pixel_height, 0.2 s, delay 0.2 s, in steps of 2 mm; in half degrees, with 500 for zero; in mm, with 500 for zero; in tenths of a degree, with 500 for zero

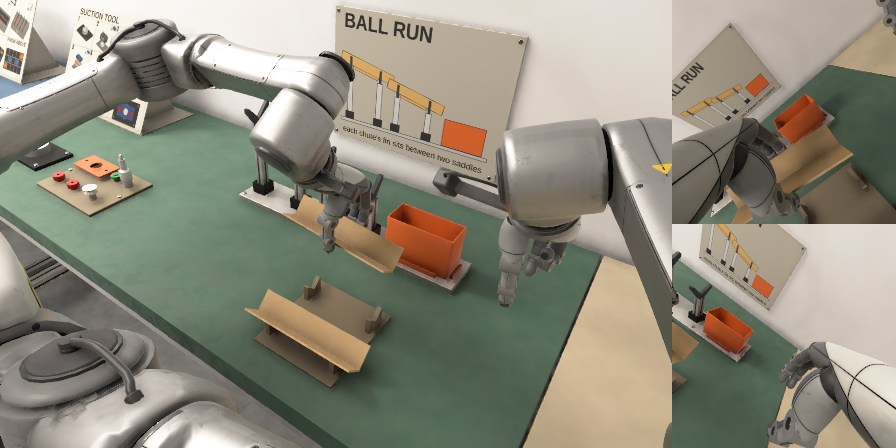R 227 395 441, 0 100 0, 59 0 81, 54, tips 13 16 134, 26 86 135, 7 86 135, -11 43 71. L 17 445 591, -6 100 3, -60 -1 -80, 41, tips 14 -21 134, 25 -78 135, 6 -78 135, -11 -80 132. Base. Camera 1387, 1 58 81, 100 -1 0

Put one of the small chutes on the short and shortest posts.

R514277496500500500501t499500500i500501500m500500500r500500500 L342233472500500500485t498485498i499508499m500503499r500501500 B500500500
